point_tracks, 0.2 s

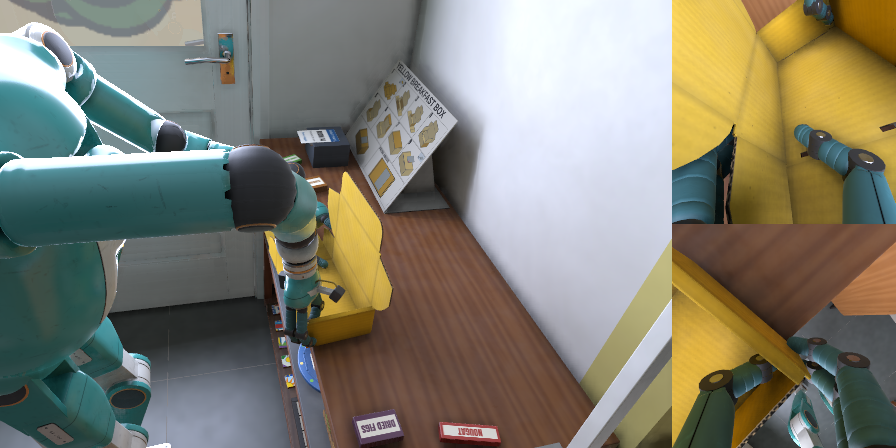R -51 210 948, 8 87 48, -43 47 -78, 0, tips 0 -6 141, 12 11 144, -12 10 144. L -11 80 1126, 42 84 -35, -85 50 15, 30, tips 0 19 142, 12 -30 147, -12 -26 146. Base. Camera 1533, 8 -79 -61
0: (301.6, 281.9, 0.890)
1: (310.9, 329.9, 0.955)
2: (306.0, 336.6, 0.940)
3: (0.000, -0.006, 0.141)
4: (0.012, 0.011, 0.144)
5: (-0.012, 0.010, 0.144)
10: (308.6, 214.3, 1.168)
11: (320.6, 263.5, 1.130)
12: (339.3, 252.9, 1.122)
13: (0.000, 0.019, 0.142)
14: (0.012, -0.030, 0.147)
15: (-0.012, -0.026, 0.146)
base: (0.000, 0.000, 0.000)

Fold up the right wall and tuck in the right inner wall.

0: (300.6, 282.6, 0.907)
1: (311.6, 333.2, 0.964)
2: (306.7, 339.4, 0.947)
3: (0.000, 0.004, 0.135)
4: (0.012, -0.002, 0.139)
5: (-0.012, 0.000, 0.140)
10: (308.0, 217.7, 1.174)
11: (318.6, 267.7, 1.139)
12: (339.9, 255.7, 1.129)
13: (0.000, 0.029, 0.145)
14: (0.012, -0.025, 0.146)
